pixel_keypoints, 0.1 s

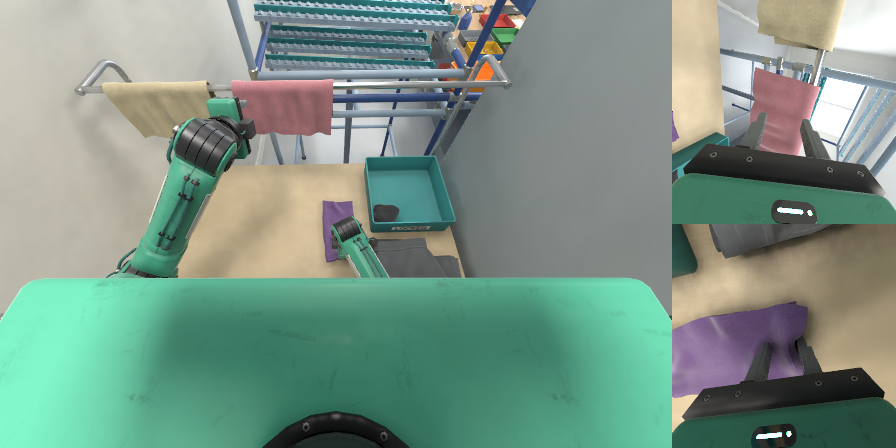R 30 104 857, 0 40 92, 2 92 -40, 39. L -217 -254 536, -2 -62 79, 0 -79 -62, 50. Base. Head 0 62. Camera 830, 0 -47 -88

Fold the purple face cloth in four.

R508528488507530494507559485 L391362499 B500500500 E500500
